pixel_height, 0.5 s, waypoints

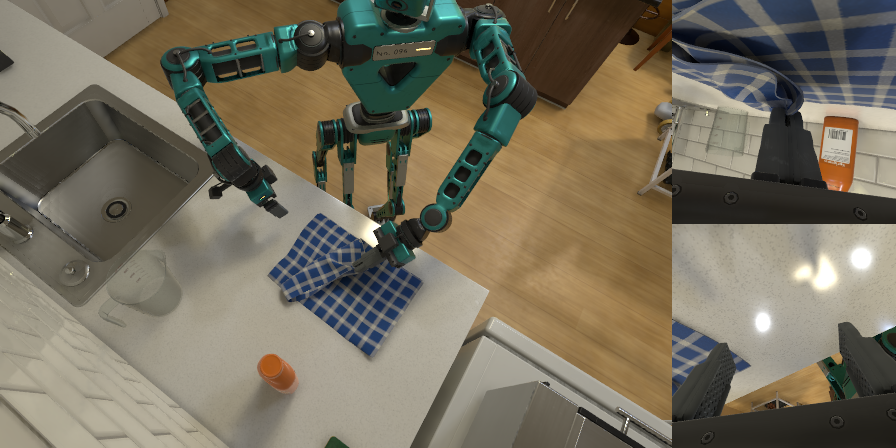R -127 863 510, 29 94 17, -49 -1 87, 92. L 91 873 332, -76 56 -33, 40 0 -92, 2. Camera 933, 3 89 45, 100 -4 0

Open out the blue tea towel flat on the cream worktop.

R272196070 L367280027500505500498
